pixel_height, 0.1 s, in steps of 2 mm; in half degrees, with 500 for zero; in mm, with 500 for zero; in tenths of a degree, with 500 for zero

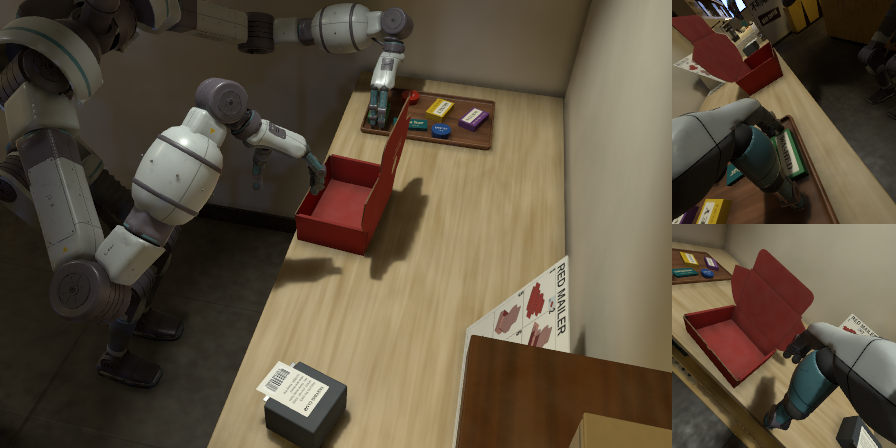R -89 949 1174, 0 100 0, 100 0 3, 101, tips 22 -2 154, 30 118 155, 6 119 155. L 153 1152 1779, 0 100 0, 19 0 98, 112, tips 21 8 153, 30 -124 155, 5 -124 154. Base. Camera 1979, 1 67 74, 100 -2 0

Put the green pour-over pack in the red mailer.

R285182515500500500501t500500500i500500500m500500500 L379109414500500500499t500498500i500502500m500502500 B500500500
